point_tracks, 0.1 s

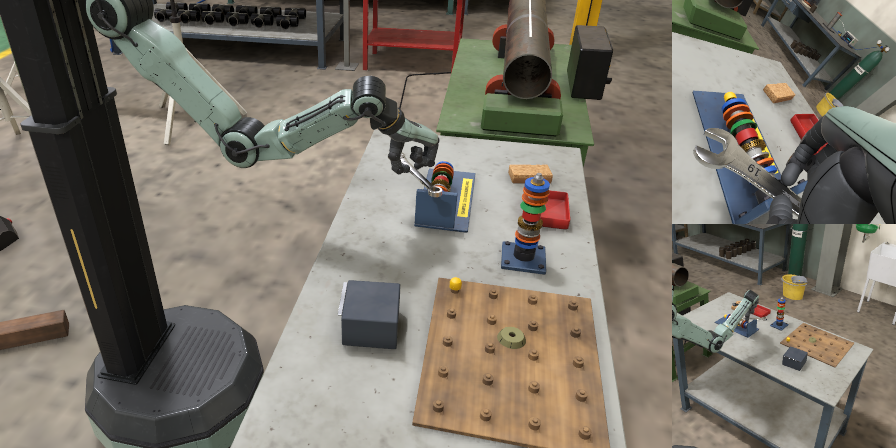R 188 -127 1509, 6 82 57, 91 -28 31, 5, tips 23 38 129, 24 71 131, 8 54 76, -13 52 68. Base. Camera 894, -2 -83 -56
0: (413.0, 125.6, 1.441)
1: (408.0, 171.9, 1.505)
2: (417.1, 169.1, 1.513)
3: (0.023, 0.038, 0.129)
4: (0.024, 0.071, 0.131)
5: (0.008, 0.054, 0.076)
6: (-0.013, 0.052, 0.068)
base: (0.000, 0.000, 0.000)

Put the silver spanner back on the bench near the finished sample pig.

0: (406.1, 131.5, 1.421)
1: (402.5, 177.9, 1.486)
2: (409.1, 175.2, 1.494)
3: (0.023, 0.044, 0.126)
4: (0.026, 0.063, 0.126)
5: (0.008, 0.054, 0.075)
6: (-0.013, 0.051, 0.069)
